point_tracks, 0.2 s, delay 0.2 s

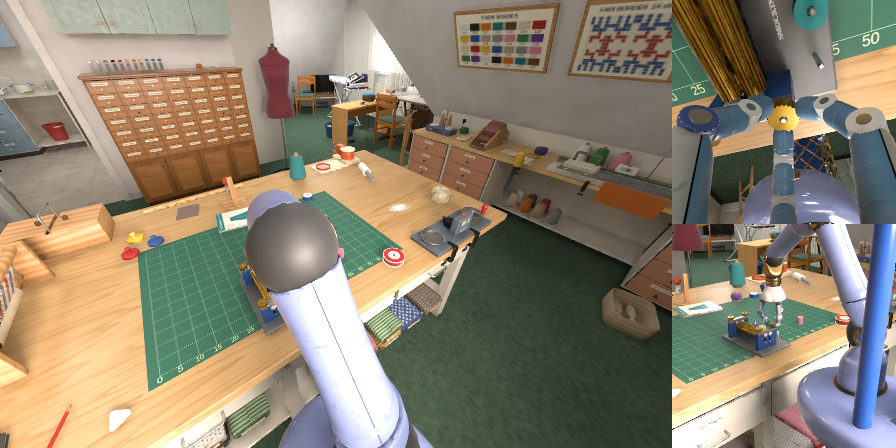R -146 191 720, 0 80 60, 98 12 -16, 20, tips 0 -18 146, 15 10 146, -16 9 146. Camera 690, 0 -80 -60
0: (279.6, 259.1, 0.649)
1: (278.6, 287.4, 0.724)
2: (291.6, 289.6, 0.717)
3: (0.000, -0.018, 0.146)
4: (0.015, 0.010, 0.146)
5: (-0.016, 0.009, 0.146)

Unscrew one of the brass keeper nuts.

0: (279.5, 259.0, 0.648)
1: (280.9, 290.3, 0.714)
2: (288.9, 286.4, 0.726)
3: (0.000, -0.007, 0.141)
4: (0.002, -0.001, 0.138)
5: (-0.001, 0.001, 0.138)
